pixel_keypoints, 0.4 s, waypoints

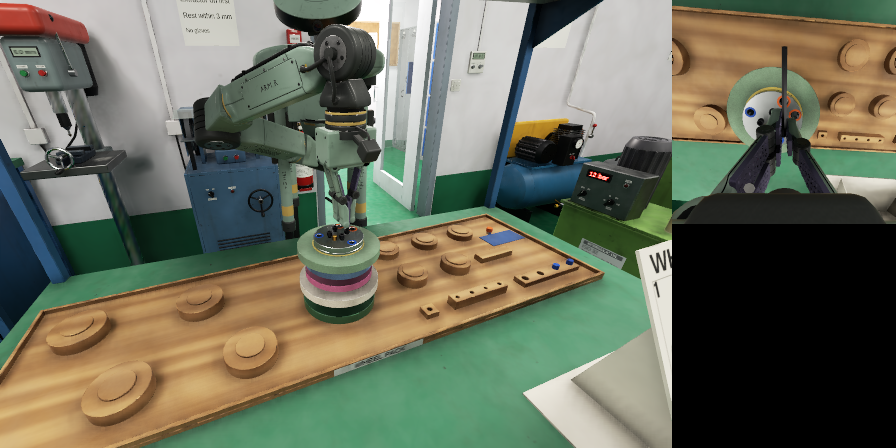R 17 -18 537, 1 89 45, 90 -21 38, 4. Base. Camera 418, -1 -89 -45

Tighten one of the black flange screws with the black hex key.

R509387505504490505512486505
